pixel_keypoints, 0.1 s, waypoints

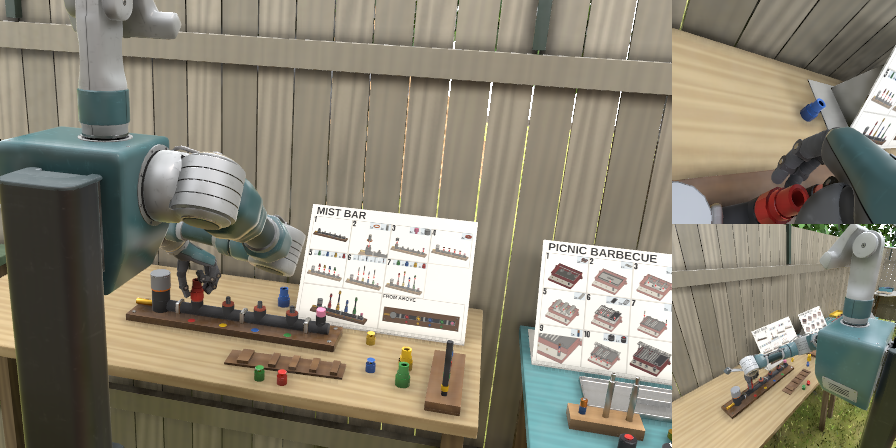R -336 159 1626, -5 95 30, 78 -15 61, 36, tips 15 21 125, 24 72 125, 7 73 125, -10 41 66, -21 39 60. Base. Camera 745, 5 -95 -30

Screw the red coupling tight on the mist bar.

R361526499352603494370591505t500499500i500500500r500500500l500500500 B500499500
